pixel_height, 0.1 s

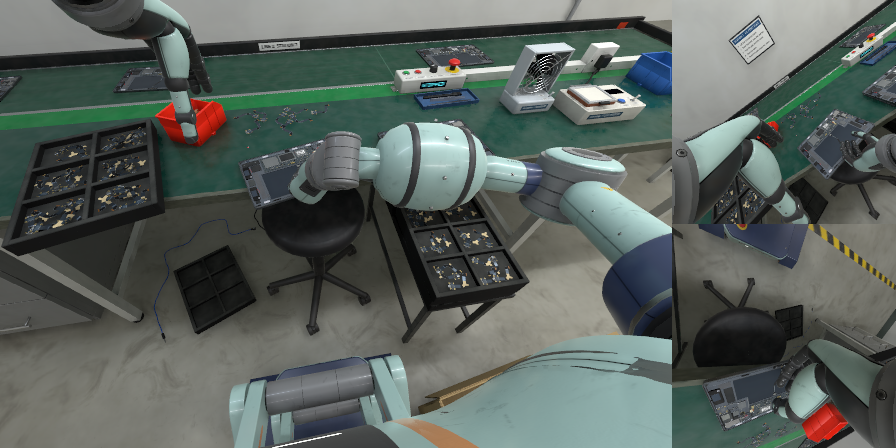R -44 408 452, -4 33 94, -56 78 -30, 16, tips 16 31 123, 21 61 124, 4 63 125, -12 65 122. L -181 195 340, 0 100 0, 17 0 -99, 96, tips 15 12 123, 21 -106 124, 4 -106 125, -13 -107 122. Camera 469, 0 80 61, 100 0 0

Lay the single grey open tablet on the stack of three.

R319180049517486484499t500503500i500499500m500499500r500500500 L196105274
